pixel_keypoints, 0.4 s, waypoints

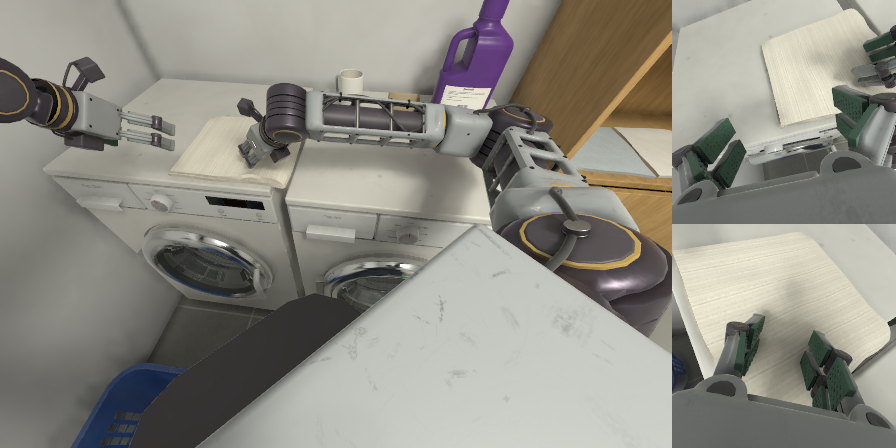R -189 -178 637, -47 2 88, 76 -51 41, 58. L -388 -178 519, 10 -7 99, 99 10 -9, 112. Camera 422, 0 -63 -78

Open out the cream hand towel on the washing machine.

R418337461393376469426358472 L249338514338371513284365509
